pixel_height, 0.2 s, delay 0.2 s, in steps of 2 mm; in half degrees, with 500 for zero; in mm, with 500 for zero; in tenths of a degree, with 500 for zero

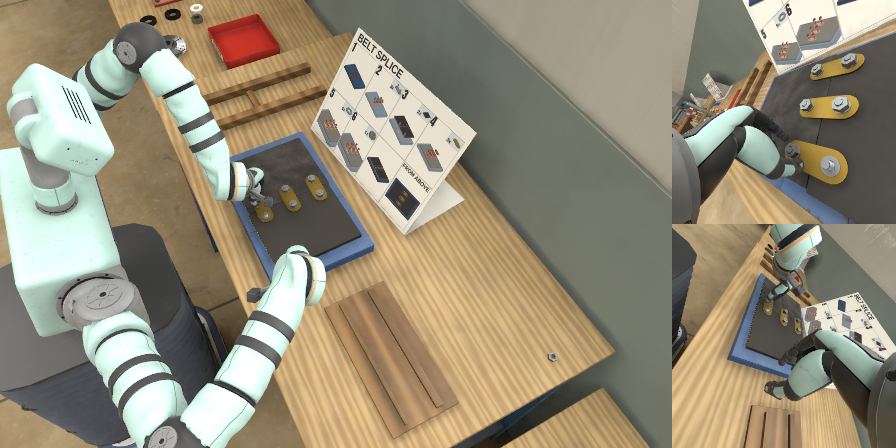R -72 888 467, 0 100 0, -3 0 100, 17, tips 13 19 105, 13 60 105, 5 36 62. L -181 977 728, 0 100 0, -18 0 -98, 19, tips 13 -18 104, 13 -61 105, 5 -37 62. Base. Camera 1887, 0 83 55, 100 0 0

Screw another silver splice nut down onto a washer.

R296276500500500500501t500500500i500500500m500500500 L257196455500500500494t500496500i500505500m500500500 B500500500
